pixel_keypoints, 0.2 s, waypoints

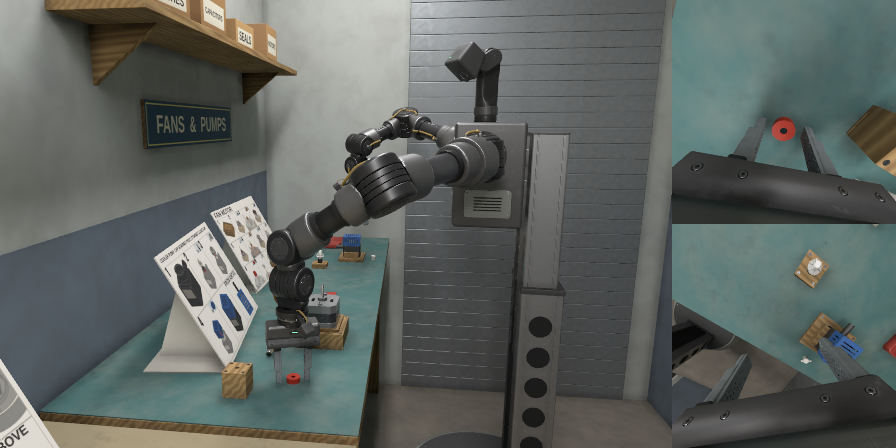R 79 -15 2014, 0 98 19, -63 -15 76, 94. L -93 325 1134, 0 98 19, -98 4 -21, 49. Base. Camera 1344, 0 -98 -19

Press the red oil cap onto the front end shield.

R520446500529496500510490500 L456643500 B500500500
